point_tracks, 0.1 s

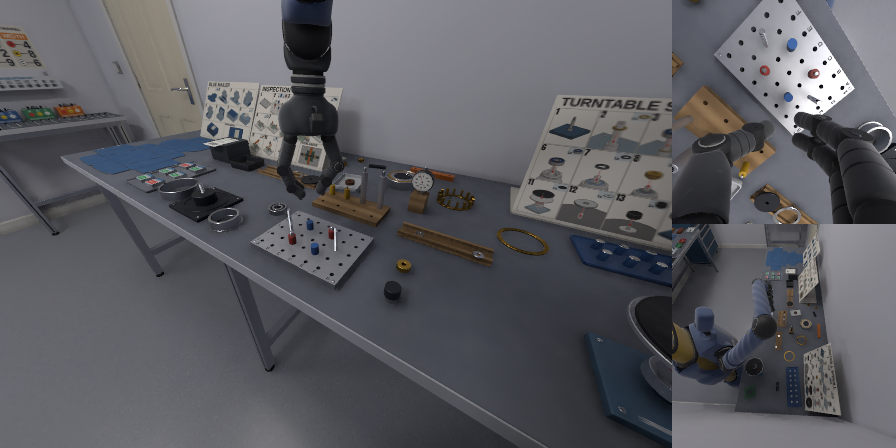R -57 -83 495, -4 84 55, -98 8 -20, 23, tips 0 -23 176, 15 22 178, -15 22 178. Base. Head -3 34. Camera 314, 0 -83 -56
0: (308.3, 127.4, 0.429)
1: (319.0, 185.1, 0.499)
2: (299.6, 185.9, 0.491)
3: (0.000, -0.023, 0.176)
4: (0.015, 0.022, 0.178)
5: (-0.015, 0.022, 0.178)
base: (0.000, 0.000, 0.000)
head: (-0.053, 0.594)

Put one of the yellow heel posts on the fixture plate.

0: (313.2, 123.8, 0.454)
1: (323.9, 178.9, 0.525)
2: (305.4, 180.0, 0.517)
3: (0.000, -0.024, 0.177)
4: (0.015, 0.023, 0.178)
